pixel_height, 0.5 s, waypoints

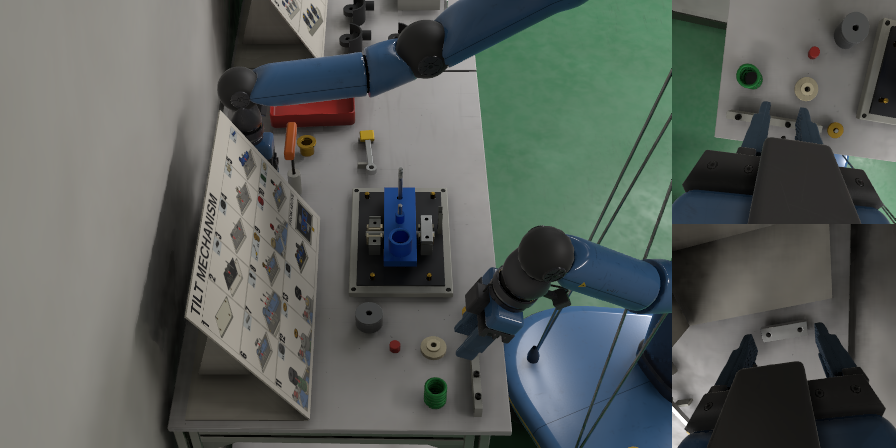R -205 1257 1231, 0 99 -15, -100 0 4, 75. L 152 1205 859, -43 90 2, 4 0 100, 35. Base. Camera 1286, -3 74 68, 100 4 0

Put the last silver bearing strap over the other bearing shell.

R251198017500500500475 L466339081500500500500 B500500500
